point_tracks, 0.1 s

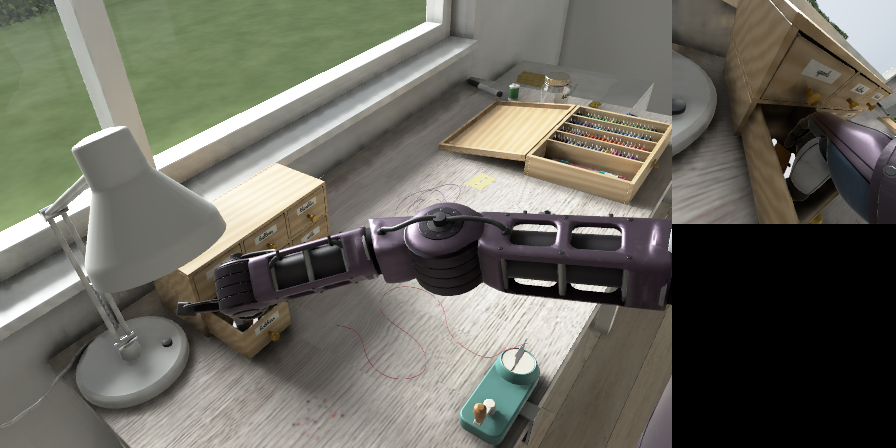R -146 167 853, -4 81 58, -5 -59 81, 20, tips 14 16 91, 14 60 92, 5 38 53, -8 37 47, -19 35 42. Camera 641, -8 -80 -59
0: (240.6, 269.7, 0.783)
1: (244.0, 335.1, 0.837)
2: (246.2, 316.6, 0.870)
3: (0.014, 0.016, 0.091)
4: (0.014, 0.060, 0.092)
5: (0.005, 0.038, 0.053)
6: (-0.008, 0.037, 0.047)
7: (-0.019, 0.035, 0.042)

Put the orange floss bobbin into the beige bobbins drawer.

0: (239.8, 259.8, 0.770)
1: (243.2, 327.1, 0.823)
2: (245.5, 307.9, 0.857)
3: (0.015, 0.015, 0.091)
4: (0.014, 0.062, 0.092)
5: (0.005, 0.037, 0.056)
6: (-0.008, 0.035, 0.049)
7: (-0.018, 0.034, 0.044)
